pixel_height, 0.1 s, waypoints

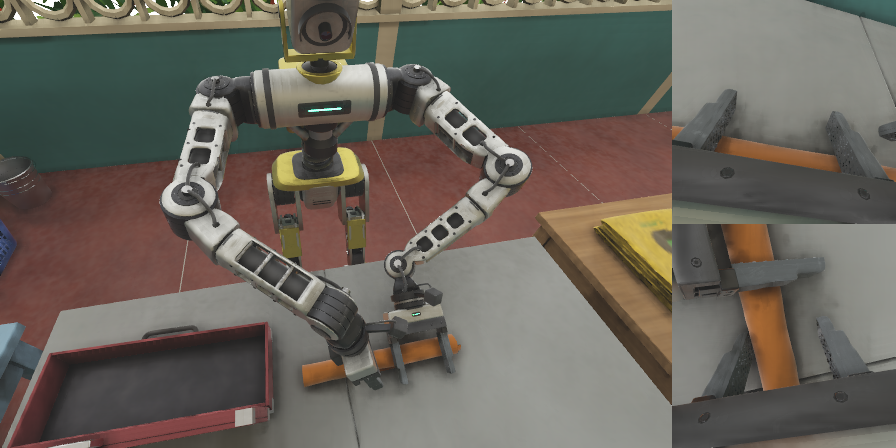R 79 620 182, 37 93 -8, 20 -17 -96, 60. L 186 622 172, 19 39 -90, -98 0 -21, 85. Base. Camera 646, 1 75 66, 100 -2 0

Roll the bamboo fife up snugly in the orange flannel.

R370366026500500500500 L426374021501500500500 B500500500
